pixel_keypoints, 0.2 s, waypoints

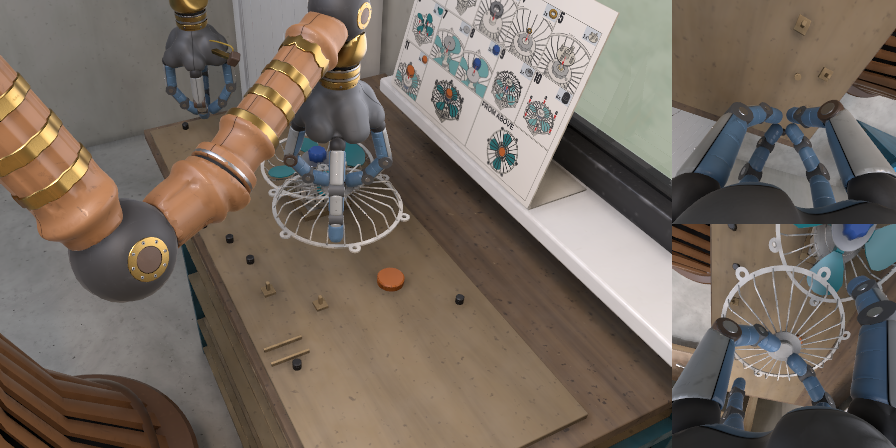R 3 -63 1044, 0 77 64, 100 2 -2, 21, tips 0 -20 162, 115 0 177, 0 20 162, -115 0 177. L -274 -243 1383, 0 76 65, 10 65 -76, 16, tips 0 19 176, 16 0 175, 0 -17 175, -17 0 175. Base. Camera 819, 0 -76 -65

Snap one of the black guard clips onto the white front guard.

R494305542486402539502401541t500504497i500500500m500493496r500500500 L346249530354331531354321527t500501501i500500501m500500500r500500501 B500500500
